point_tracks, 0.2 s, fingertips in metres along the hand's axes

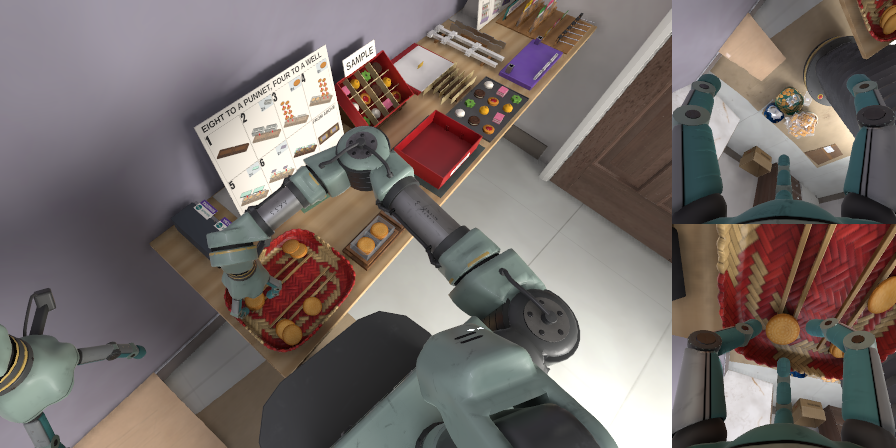R -189 164 857, -3 53 85, 61 69 -40, 58, tips 0 -37 147, 32 18 147, -32 18 147. L -355 230 520, -5 53 85, 77 -52 37, 142, tips 0 82 147, 71 -41 147, -71 -41 147. Base. Camera 873, 5 -53 -85
0: (243.2, 273.0, 0.755)
1: (243.7, 281.9, 0.873)
2: (261.4, 307.8, 0.842)
3 thumb: (0.000, -0.037, 0.147)
4 index: (0.032, 0.018, 0.147)
5 middle: (-0.032, 0.018, 0.147)
10: (21.7, 372.5, 0.418)
11: (135.6, 351.6, 0.550)
12: (15.5, 431.3, 0.490)
13 thumb: (0.000, 0.082, 0.147)
14 index: (0.071, -0.041, 0.147)
15 middle: (-0.071, -0.041, 0.147)
base: (0.000, 0.000, 0.000)

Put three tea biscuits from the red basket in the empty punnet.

0: (242.7, 273.7, 0.756)
1: (240.6, 284.6, 0.871)
2: (263.7, 306.1, 0.846)
4 index: (0.032, 0.018, 0.146)
10: (22.0, 372.4, 0.418)
11: (135.7, 351.5, 0.550)
12: (15.6, 431.1, 0.490)
